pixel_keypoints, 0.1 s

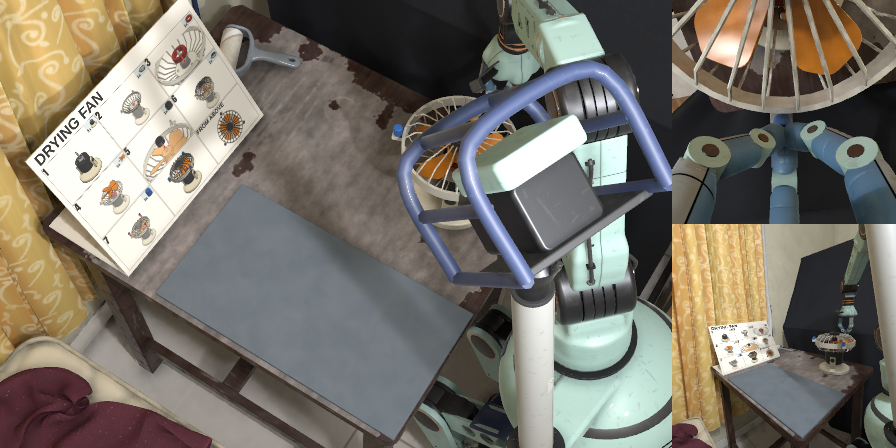R 293 -225 1783, 2 48 88, -27 -84 47, 0, tips 0 -6 146, 6 3 146, -5 3 147. Base. Camera 1664, -2 -48 -88

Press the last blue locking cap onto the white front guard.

R675246503670330498660291508t500527480i467481469m534480466 B500500500
